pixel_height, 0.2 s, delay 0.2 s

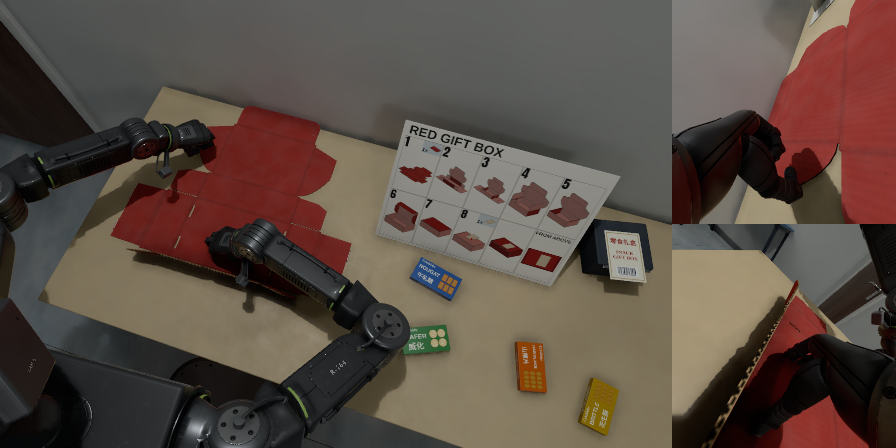R -248 1014 347, -1 100 1, -93 -2 38, 81, tips 13 -11 103, 18 87 105, 4 91 105, -10 90 102, -24 88 86. L -330 996 635, 4 97 25, -88 15 -46, 4, tips 13 -15 91, 16 -27 66, 5 -37 62, -8 -34 55, -18 -33 50. Base. Camera 1027, 0 92 39, 100 0 0

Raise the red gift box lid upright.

R229259010499499499500t500500500i500502499m502496501r500500500l500500499 L206147032500500500499t500499499i500500500m500500500r500500500l500500500 B500500500
